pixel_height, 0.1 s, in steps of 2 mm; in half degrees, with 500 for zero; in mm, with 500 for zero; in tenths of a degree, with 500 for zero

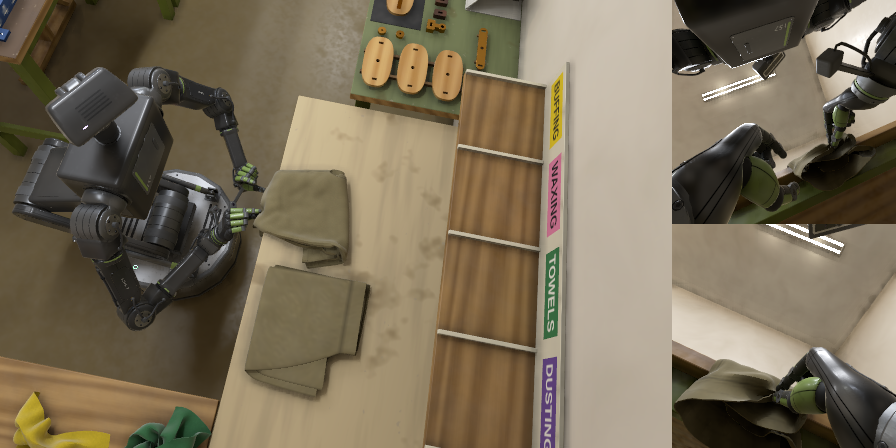R -142 1335 524, 96 -24 14, -24 -97 4, 0, tips 16 41 126, 17 54 126, 7 45 63, -10 42 56, -22 42 51. L -157 1431 656, 67 -54 -51, 57 81 -11, 24, tips 15 -20 124, 15 -74 126, 6 -44 74, -10 -40 66, -21 -39 60. Base. Camera 2102, 6 94 35, 100 -7 0

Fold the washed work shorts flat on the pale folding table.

R256213381499500495500t500515495i502484494m500500500r499501500l501499501 L257185336500500500501t500500500i500500500
